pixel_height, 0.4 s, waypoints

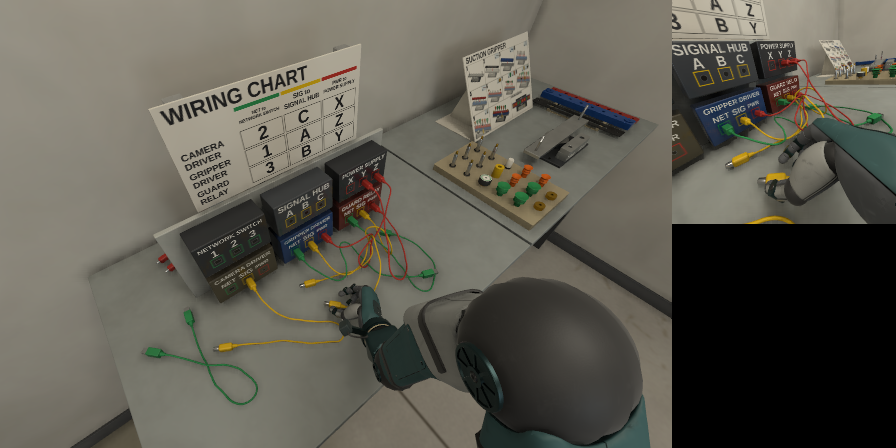R 7 672 350, -68 64 37, 47 0 88, 16, tips 15 25 125, 15 69 125, 6 43 74. Base. Head 53 49. Camera 698, 0 75 66, 100 0 0

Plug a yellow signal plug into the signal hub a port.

R339299068494496494499t500500500i499501500m500500500 B500500500
